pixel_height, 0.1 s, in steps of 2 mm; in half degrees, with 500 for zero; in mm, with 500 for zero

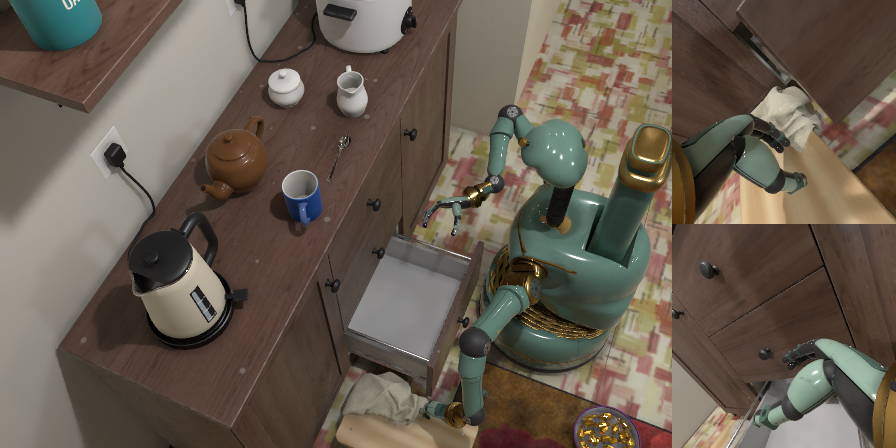R 131 1626 1027, -41 26 -88, -91 0 42, 70, tips 13 -2 104, 18 81 106, 3 80 105. L 98 1891 580, 3 100 -1, 91 -3 -42, 40, tips 13 -13 104, 18 -66 105, 4 -66 105. Camera 2068, -8 84 54, 100 10 0

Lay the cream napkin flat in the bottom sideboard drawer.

R438227221500500500499t500500500m500500500 L436416088501504501499t500500500i500500500m500499500
